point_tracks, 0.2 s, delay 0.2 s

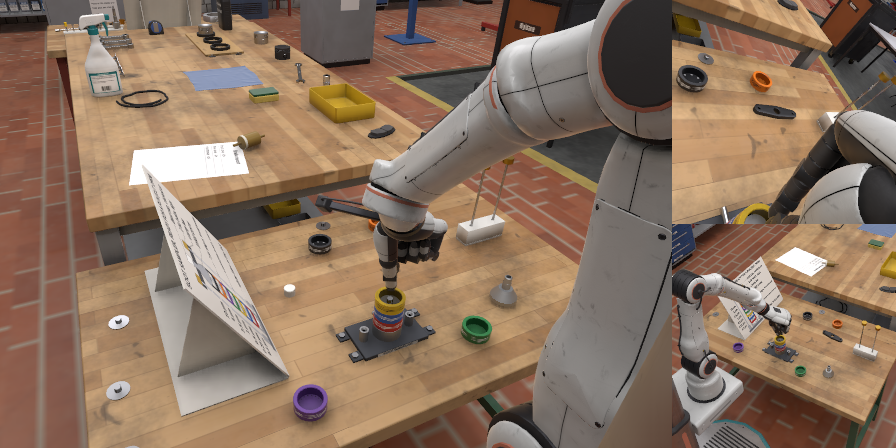R 104 99 912, -3 84 54, 34 -50 79, 0, tips 20 59 177, 23 74 179, 9 63 90, -14 60 80, -31 59 73. Base. Camera 725, 3 -84 -55
0: (397.3, 222.1, 0.847)
1: (389.7, 280.0, 0.904)
2: (392.5, 273.6, 0.920)
3: (0.020, 0.059, 0.177)
4: (0.023, 0.074, 0.179)
5: (0.009, 0.063, 0.090)
6: (-0.014, 0.060, 0.080)
7: (-0.031, 0.059, 0.073)
base: (0.000, 0.000, 0.000)

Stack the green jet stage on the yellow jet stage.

0: (402.4, 221.8, 0.847)
1: (394.4, 279.6, 0.905)
2: (397.3, 273.3, 0.920)
3: (0.021, 0.054, 0.177)
4: (0.023, 0.078, 0.179)
5: (0.009, 0.062, 0.093)
6: (-0.015, 0.060, 0.081)
7: (-0.030, 0.057, 0.075)
